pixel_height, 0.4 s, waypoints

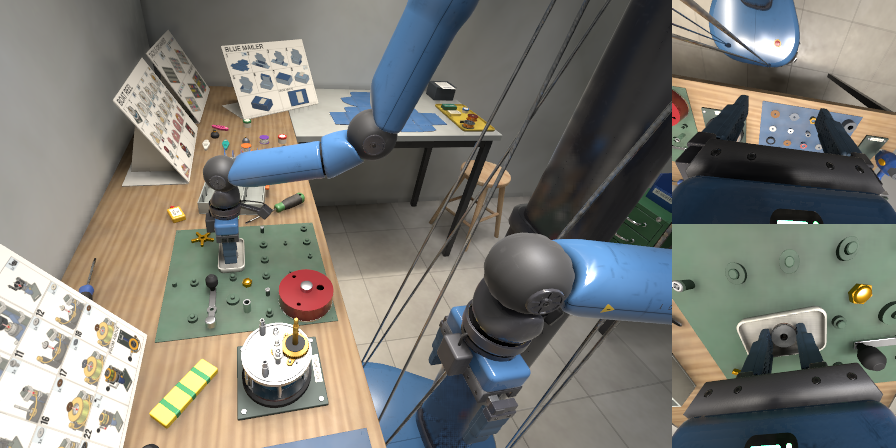R -202 627 667, 0 100 0, 21 0 -98, 35. L 202 453 244, 0 100 0, 21 0 -98, 94. Base. Camera 645, 6 61 79, 100 -9 0

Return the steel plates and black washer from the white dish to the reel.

R230251018500500500514 L456391192
